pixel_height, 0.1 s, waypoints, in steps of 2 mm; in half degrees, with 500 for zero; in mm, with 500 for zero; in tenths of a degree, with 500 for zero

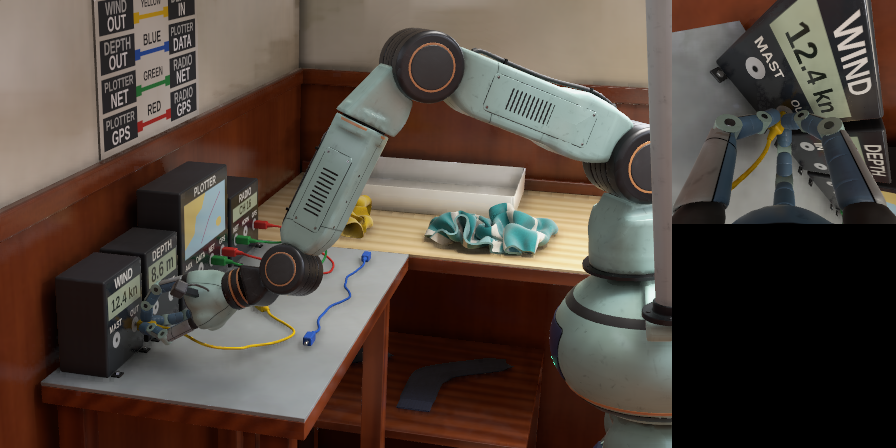R -274 607 1500, -88 42 24, 2 -47 88, 6, tips 0 -14 145, 4 2 142, -12 8 145. Base. Camera 1487, 1 29 96, 100 -2 0

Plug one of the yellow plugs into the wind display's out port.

R140318440500500500497t499521487i493496495m523477479 B500500500
